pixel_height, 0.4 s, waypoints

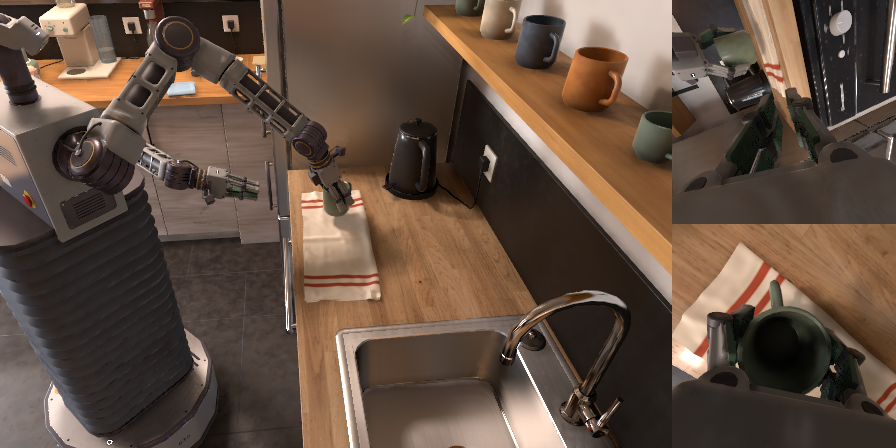R 15 816 1198, 35 92 17, 45 0 -89, 80. L -257 845 1272, 95 30 10, -30 95 -4, 17. Camera 898, 1 61 79, 100 -1 0

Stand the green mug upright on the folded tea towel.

R336207062500501500482 L252189053
